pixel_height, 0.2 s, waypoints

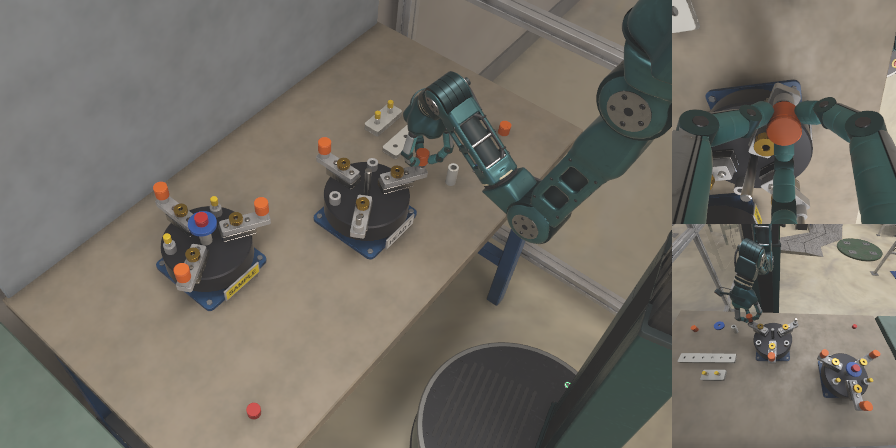R 190 1062 982, 0 100 0, 21 0 -98, 21, tips 0 -19 151, 17 10 152, -16 9 151. Camera 1221, 1 80 60, 100 -1 0

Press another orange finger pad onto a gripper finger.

R421155159500500500496t500528483i466482475m536479469
